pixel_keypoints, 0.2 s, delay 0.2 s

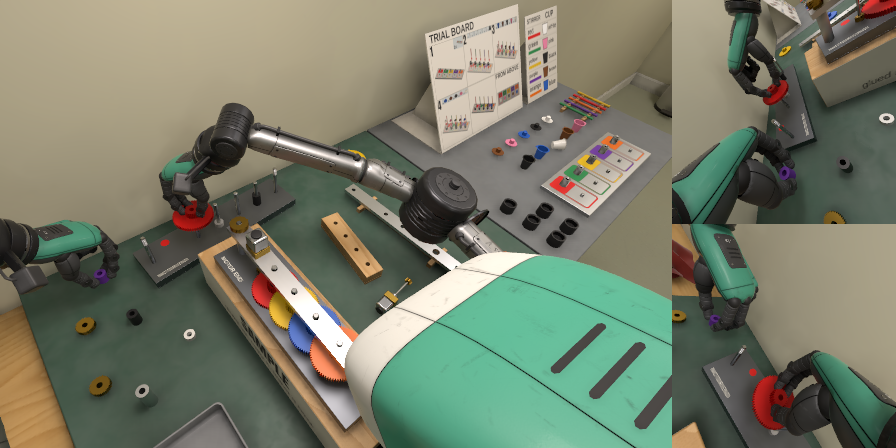R -266 -29 692, -8 65 75, -93 -33 18, 16, tips 15 31 125, 25 62 125, 7 61 125, -10 43 56, -22 42 50. L -395 85 627, -8 66 75, -48 63 -61, 11, tips 16 -33 125, 24 -59 126, 6 -59 126, -10 -41 59, -21 -40 53. Base. Camera 621, 8 -66 -75

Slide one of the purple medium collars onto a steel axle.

R342399500361478502352473498t501510498i499494498m500497499r500499500l500500500 L232505499260580504270568494t500493498i499503499m500504498r500500500l501500500 B500500500
